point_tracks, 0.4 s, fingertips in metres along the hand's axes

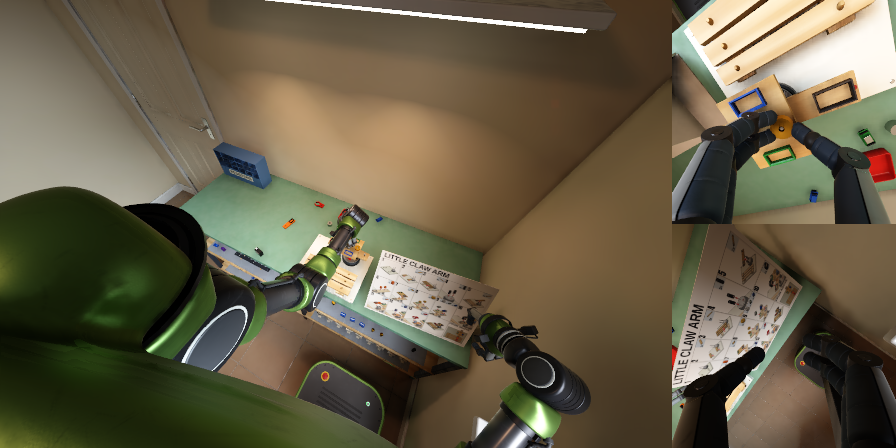R 385 301 618, 13 41 90, 21 88 -43, 41, tips 0 -30 145, 12 28 147, -12 29 147. L 52 85 1046, 6 68 73, -52 -60 61, 14, tips 0 16 144, 12 -16 146, -12 -15 146. Base. Camera 1824, 0 -61 -79
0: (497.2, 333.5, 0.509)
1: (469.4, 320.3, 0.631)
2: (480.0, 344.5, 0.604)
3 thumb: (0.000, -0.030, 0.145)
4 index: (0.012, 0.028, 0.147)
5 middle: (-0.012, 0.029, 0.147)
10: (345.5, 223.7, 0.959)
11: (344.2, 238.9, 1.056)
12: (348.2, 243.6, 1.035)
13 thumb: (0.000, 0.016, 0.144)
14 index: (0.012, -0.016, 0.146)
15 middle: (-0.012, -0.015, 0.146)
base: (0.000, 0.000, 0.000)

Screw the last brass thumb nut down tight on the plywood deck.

0: (497.1, 333.4, 0.510)
1: (469.3, 320.2, 0.631)
2: (480.0, 344.5, 0.604)
3 thumb: (0.000, -0.029, 0.145)
4 index: (0.012, 0.029, 0.147)
10: (348.0, 223.3, 0.960)
11: (346.7, 239.3, 1.053)
12: (346.0, 242.7, 1.040)
13 thumb: (0.000, 0.001, 0.138)
14 index: (0.012, -0.004, 0.141)
15 middle: (-0.012, -0.003, 0.141)
